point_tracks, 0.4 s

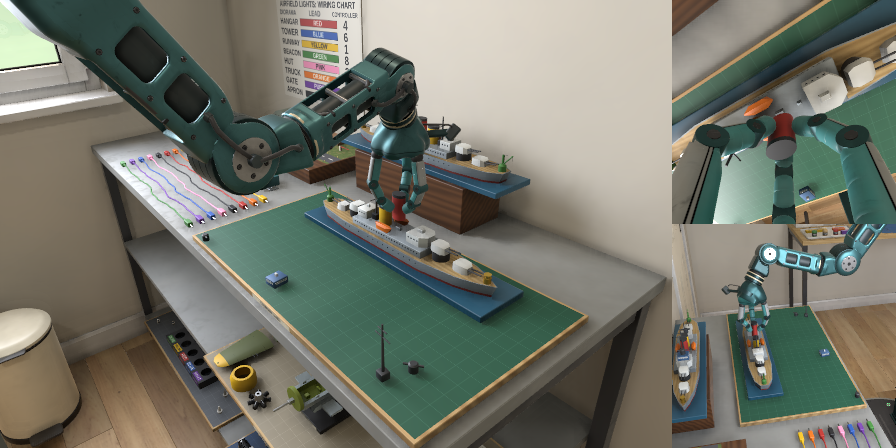R 114 -39 880, 5 89 45, -39 43 -81, 19, tips 0 -18 153, 15 9 153, -15 9 153. Base. Camera 491, -5 -89 -46
0: (399.3, 135.4, 0.826)
1: (402.1, 196.7, 0.896)
2: (395.8, 205.5, 0.865)
3: (0.000, -0.018, 0.153)
4: (0.015, 0.009, 0.153)
5: (-0.015, 0.009, 0.153)
base: (0.000, 0.000, 0.000)

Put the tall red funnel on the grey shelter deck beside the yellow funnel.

0: (399.2, 143.6, 0.834)
1: (401.0, 205.1, 0.899)
2: (397.1, 210.8, 0.879)
3: (0.000, -0.014, 0.151)
4: (0.012, 0.007, 0.151)
5: (-0.009, 0.005, 0.150)
